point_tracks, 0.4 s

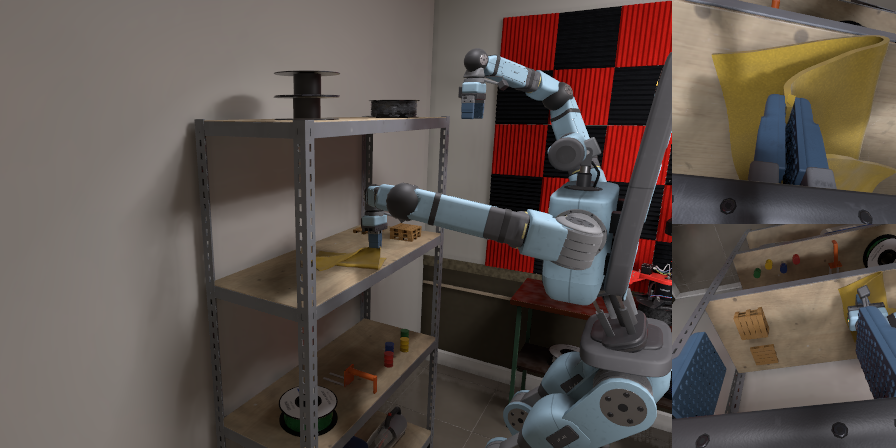R 457 -364 1590, 0 97 23, -55 19 -81, 94. L 139 71 1674, 3 99 11, -54 11 -84, 4. Camera 1621, 0 -97 -23
0: (474.0, 76.8, 1.562)
1: (476.9, 114.1, 1.636)
2: (466.1, 114.4, 1.543)
10: (373.5, 209.3, 1.660)
11: (372.8, 243.8, 1.664)
12: (376.0, 242.7, 1.684)

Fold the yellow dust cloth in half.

0: (474.1, 76.8, 1.562)
1: (477.0, 114.1, 1.636)
2: (466.2, 114.3, 1.544)
10: (380.2, 216.5, 1.682)
11: (378.0, 250.4, 1.687)
12: (380.0, 249.1, 1.711)
